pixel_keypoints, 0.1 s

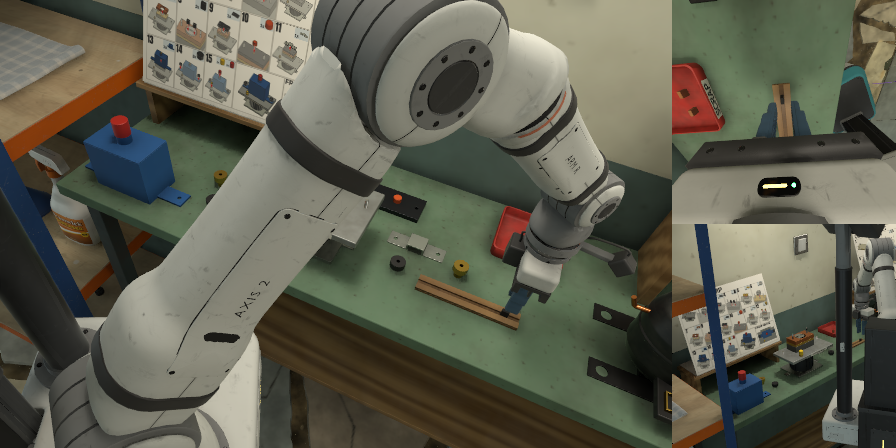R 272 113 735, -8 69 72, -42 64 -65, 20. Base. Camera 648, 8 -68 -72

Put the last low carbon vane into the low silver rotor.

R704538511678599509673627509 B500500500
